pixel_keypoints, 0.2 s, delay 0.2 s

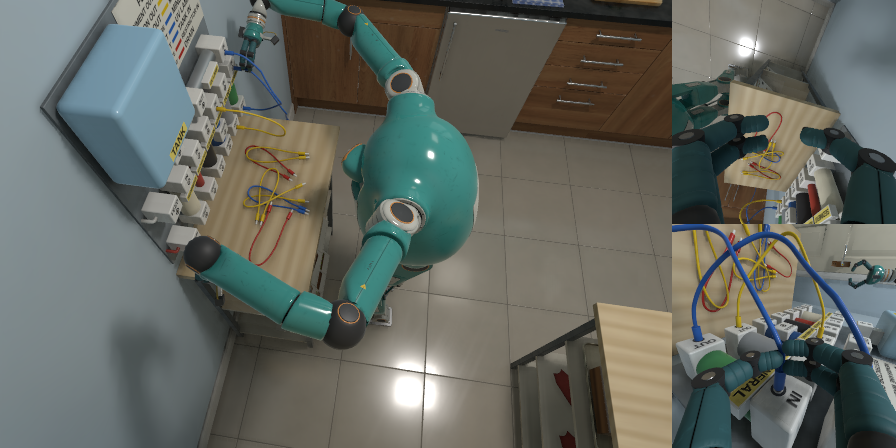R -289 -492 1369, -21 98 5, 7 6 -100, 0, tips 0 -10 130, 12 6 131, -12 6 131. L -262 135 1042, -2 33 95, -99 9 -5, 30, tips 0 25 129, 12 -23 130, -12 -23 131. Base. Camera 2109, 0 -48 -88

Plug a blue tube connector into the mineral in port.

R415216501408273501408270501t500506496i500495497m500496498 L380564501381582500404579501t500500501i500500500m500500500 B500500500
